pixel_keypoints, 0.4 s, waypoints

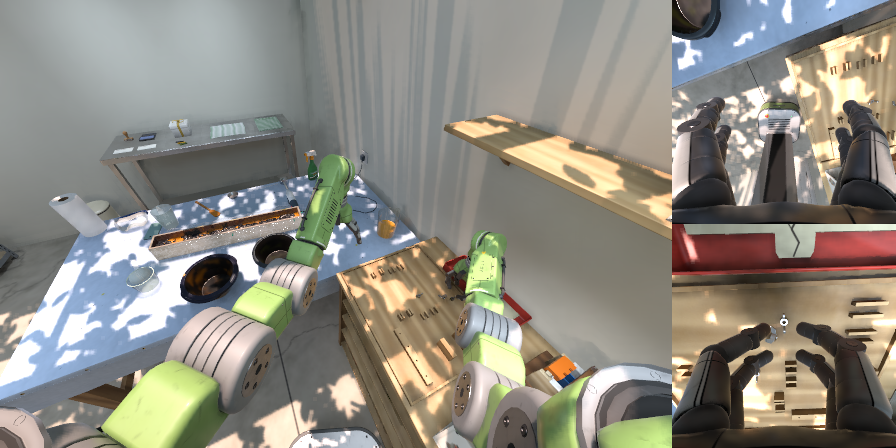R 461 247 847, 0 74 68, 39 62 -68, 28, tips 18 -22 146, 18 22 147, -18 22 147, -18 -22 147. L 3 47 756, 0 73 68, 100 -4 4, 126, tips 18 74 147, 18 -74 147, -18 -74 147, -18 74 147. Base. Camera 845, 0 -73 -69

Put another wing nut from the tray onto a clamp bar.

R630576523612594521622610522t500500500i500500500m500500500r500500500 L500478498521518499478520499 B500500500
